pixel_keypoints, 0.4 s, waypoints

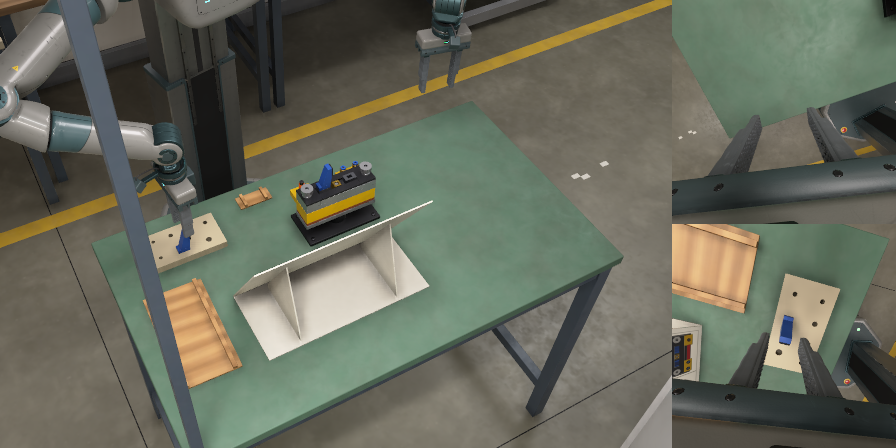R -356 0 1809, -1 64 77, -57 -64 52, 44. L 262 -364 2029, -2 64 77, -96 21 -20, 68. Base. Camera 1506, 2 -64 -77

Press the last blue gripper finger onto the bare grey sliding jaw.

R335451501348516500337489501 L604235500 B500500500
